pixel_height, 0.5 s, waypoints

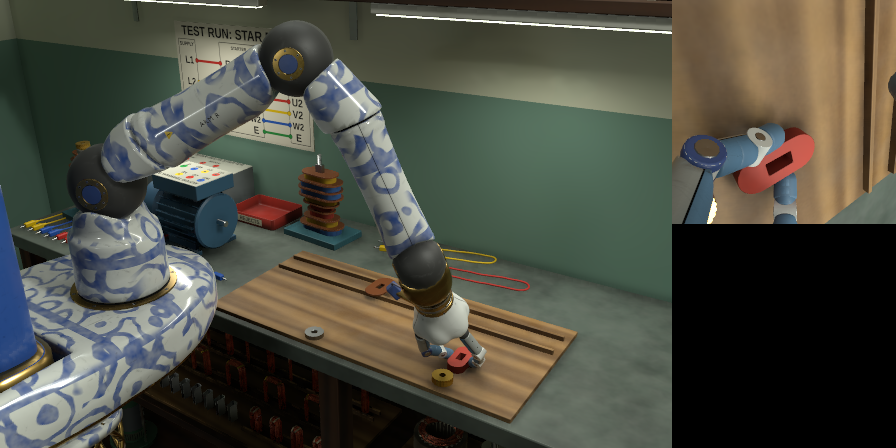R 176 664 1007, 29 86 43, 91 -38 16, 69, tips 0 -8 146, 71 41 147, -32 19 148. Base. Camera 693, -1 39 92, 100 3 0

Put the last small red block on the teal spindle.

R447327059500498500485t500505498i500500500m505496499 B500500500
